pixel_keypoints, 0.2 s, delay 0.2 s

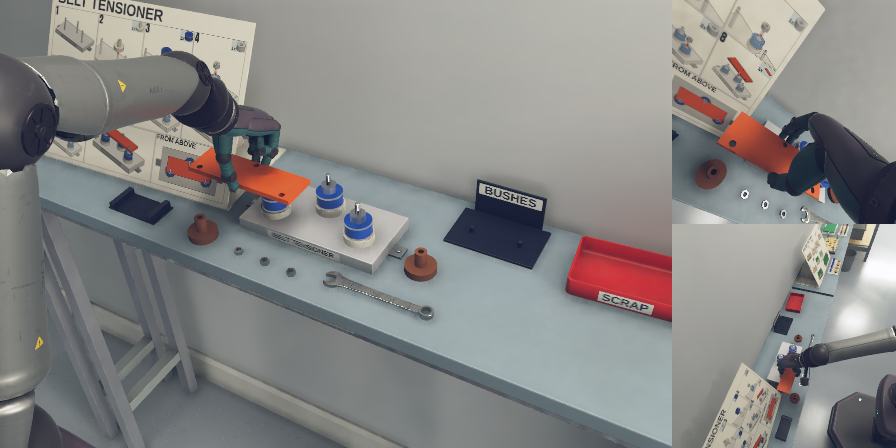R -132 -80 1113, 6 77 64, 52 -57 64, 52, tips 15 12 124, 24 79 125, 7 79 125, -10 42 56, -22 42 51. Base. Camera 1641, -6 -77 -64

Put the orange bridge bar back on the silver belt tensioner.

R468312497465433501485403493t503533492i498483497m499484496r500501500l500500500 B500500500
